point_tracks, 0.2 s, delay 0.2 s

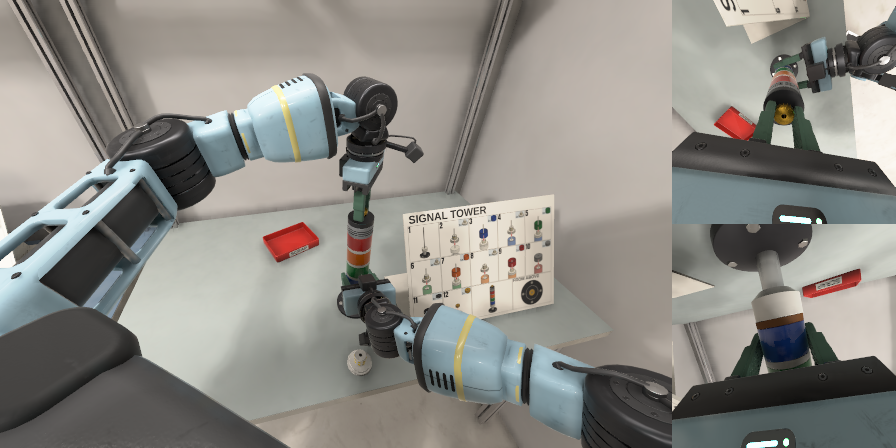R 53 132 677, -19 -29 94, -98 13 -16, 55. L 53 -27 551, 0 79 61, -37 57 -74, 24. Base. Head 25 37. Camera 622, 0 -80 -61
0: (370.4, 301.6, 0.564)
1: (369.7, 272.7, 0.682)
2: (341.4, 277.3, 0.671)
10: (364.3, 154.8, 0.478)
11: (357.2, 215.6, 0.535)
12: (363.5, 204.4, 0.567)
base: (0.000, 0.000, 0.000)
head: (0.434, 0.650)

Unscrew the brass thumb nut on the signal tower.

0: (370.4, 301.6, 0.564)
1: (368.0, 273.1, 0.681)
2: (343.3, 277.1, 0.671)
10: (364.4, 154.4, 0.477)
11: (363.8, 211.9, 0.543)
12: (357.7, 207.4, 0.556)
head: (0.432, 0.650)
